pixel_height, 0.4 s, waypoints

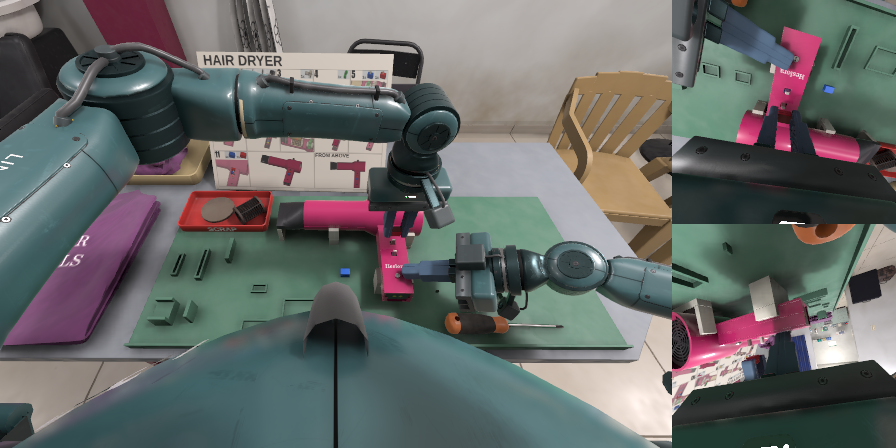R 124 416 230, -86 46 24, -26 0 -96, 0. L 104 388 297, 0 100 1, -100 0 0, 18. Base. Head 0 52. Camera 509, 0 78 62, 100 0 0

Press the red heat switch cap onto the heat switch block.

R410272090499500499500 L394234105499501500483 B499500500
